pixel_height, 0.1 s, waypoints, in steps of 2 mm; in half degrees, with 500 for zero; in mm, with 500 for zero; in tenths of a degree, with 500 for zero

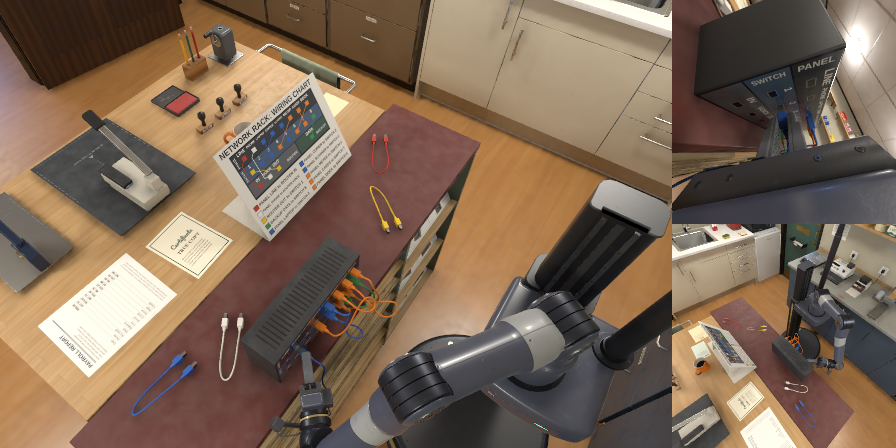R -64 1058 362, -17 0 99, 0 -100 0, 13. Base. Camera 2005, 0 82 58, 100 0 0

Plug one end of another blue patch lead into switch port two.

R304357473501501500487 B500500500
